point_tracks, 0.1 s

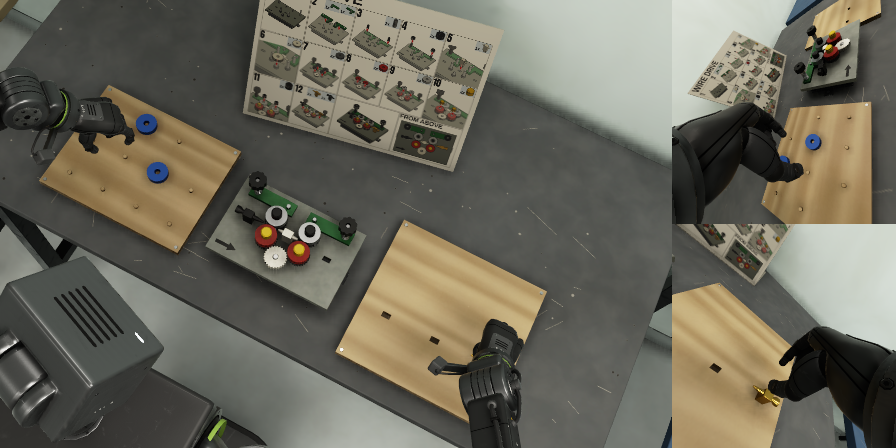R 241 199 1341, -4 29 96, 47 -84 27, 13, tips 13 21 104, 13 58 105, 5 36 62, -8 34 55, -18 33 50. L -374 -132 1360, -7 36 93, -95 26 -18, 28, tips 12 -12 104, 12 -67 105, 5 -37 62, -8 -34 55, -18 -33 50. Base. Camera 1396, 8 -36 -93
0: (499.0, 332.6, 1.226)
1: (477.7, 353.3, 1.336)
2: (486.0, 335.5, 1.345)
3: (0.013, 0.021, 0.104)
4: (0.013, 0.058, 0.105)
5: (0.005, 0.036, 0.062)
6: (-0.008, 0.034, 0.055)
7: (-0.018, 0.033, 0.050)
10: (95.9, 108.2, 1.249)
11: (95.8, 147.1, 1.356)
12: (124.3, 140.0, 1.365)
13: (0.012, -0.012, 0.104)
14: (0.012, -0.067, 0.105)
15: (0.005, -0.037, 0.062)
16: (-0.008, -0.034, 0.055)
17: (-0.018, -0.033, 0.050)
base: (0.000, 0.000, 0.000)

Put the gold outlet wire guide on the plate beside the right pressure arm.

0: (509.1, 343.9, 1.242)
1: (487.5, 363.6, 1.353)
2: (495.8, 345.8, 1.362)
3: (0.013, 0.022, 0.104)
4: (0.013, 0.057, 0.105)
5: (0.005, 0.036, 0.061)
7: (-0.017, 0.033, 0.050)
10: (95.9, 108.2, 1.249)
11: (95.7, 147.0, 1.356)
12: (124.5, 139.9, 1.365)
13: (0.012, -0.011, 0.104)
14: (0.013, -0.067, 0.105)
17: (-0.017, -0.033, 0.049)
